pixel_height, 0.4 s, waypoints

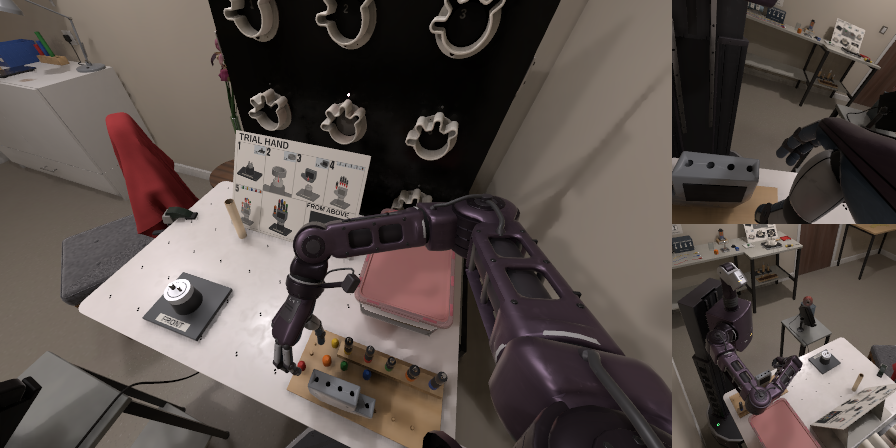R -50 479 147, 25 94 -23, -69 0 -72, 49, tips 12 9 105, 20 70 106, 5 71 105, -8 34 56, -18 33 50. Base. Head -14 46. Camera 614, 0 72 70, 100 0 0

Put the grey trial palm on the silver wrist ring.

R326379125500450500499t500500500i500500500m500500500r500500500l500500499 B500500500
